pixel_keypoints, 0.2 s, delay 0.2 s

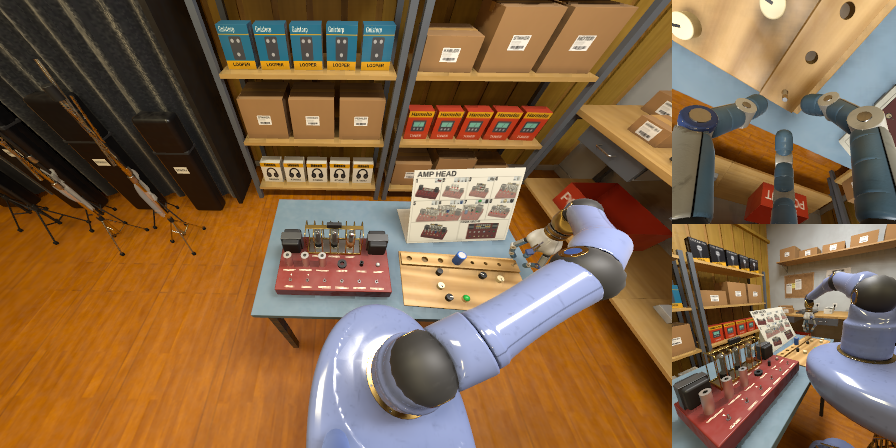R 674 123 809, 0 62 78, 0 -78 62, 34, tips 0 -25 147, 22 13 147, -22 12 147. Base. Head 0 52. Camera 795, 0 -61 -79

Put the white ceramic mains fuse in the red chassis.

R702530536681563538675549527t500507500i494496500m506496500 B500500500
